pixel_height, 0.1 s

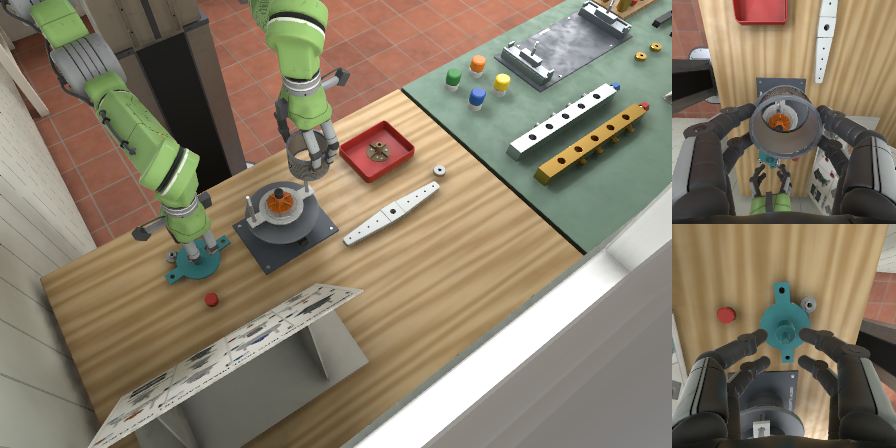R -287 808 449, -13 99 5, -63 -12 77, 34, tips 19 -25 146, 18 25 147, -18 25 147, -18 -25 147. L -55 661 569, 0 100 0, 58 0 -82, 66, tips 18 43 147, 18 -39 146, -18 -40 146, -18 43 147. Base. Camera 901, 0 85 52, 100 0 0

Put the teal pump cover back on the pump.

R192242092500500500501t500500500i500500500m500500500r500500500 L283157235500500500485t500492499i500519497m500518497r500477496 B500500500
